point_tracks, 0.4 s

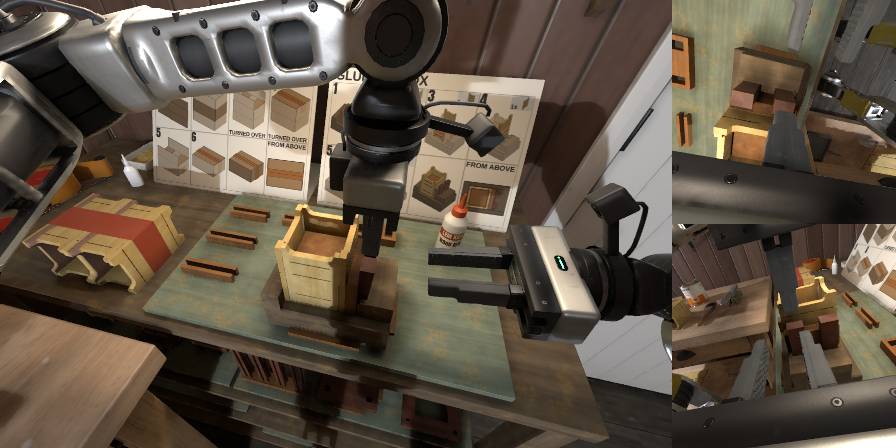R 114 52 318, -95 -2 30, 24 -66 72, 33. L 41 22 333, 0 75 67, -23 65 -73, 0. Base. Head 14 42. Camera 427, 0 -74 -67
0: (568.5, 279.4, 0.282)
1: (439.0, 290.2, 0.299)
2: (438.1, 253.0, 0.336)
10: (381.4, 146.4, 0.253)
11: (368.9, 248.3, 0.326)
12: (371.4, 236.3, 0.340)
base: (0.000, 0.000, 0.000)
head: (0.244, 0.732)

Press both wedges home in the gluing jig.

0: (567.8, 279.8, 0.283)
1: (438.8, 290.6, 0.299)
2: (437.8, 253.5, 0.337)
10: (381.6, 143.1, 0.252)
11: (368.9, 246.2, 0.324)
12: (371.4, 234.2, 0.339)
